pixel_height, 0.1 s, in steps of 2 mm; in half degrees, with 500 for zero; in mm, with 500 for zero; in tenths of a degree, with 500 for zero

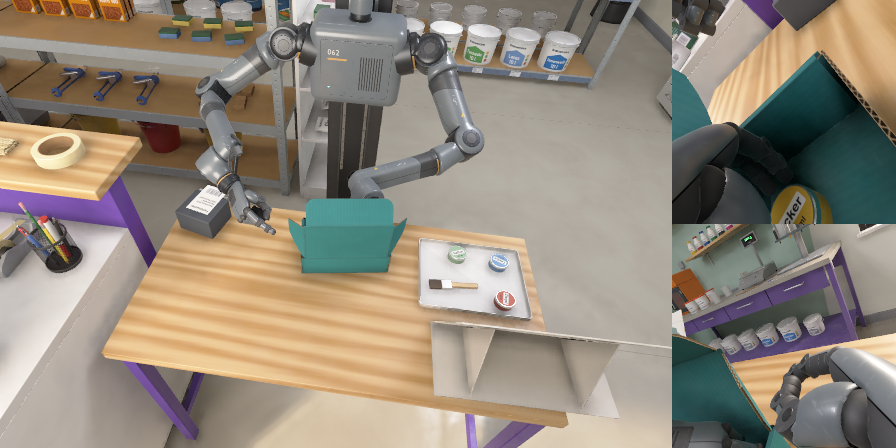R -142 790 759, 88 47 -3, -6 6 -100, 0, tips 35 77 94, 30 110 121, 6 41 65, -13 38 60. L 12 920 733, 4 98 -19, 97 0 24, 61, tips 17 -8 124, 27 -85 125, 6 -85 125, -13 -40 66. Base. Camera 1752, 3 73 68, 100 -3 0

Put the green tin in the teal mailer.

R273215481t500500500i500499500m500500500r500500500 L329251421500500500499t500500500i500500500m500499500r500500500 B500500500
